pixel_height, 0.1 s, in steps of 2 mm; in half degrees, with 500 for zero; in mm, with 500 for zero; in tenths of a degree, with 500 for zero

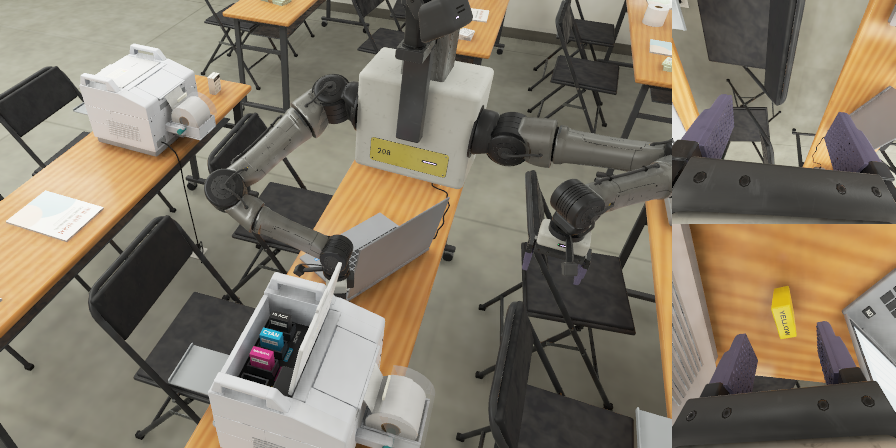R 21 1164 1031, 0 100 0, -3 0 100, 62. L 472 832 830, 0 100 0, -92 0 39, 94. Base. Camera 2009, 1 65 76, 100 -2 0

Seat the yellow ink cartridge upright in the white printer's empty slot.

R334300416500500500500 L551267589 B500500500
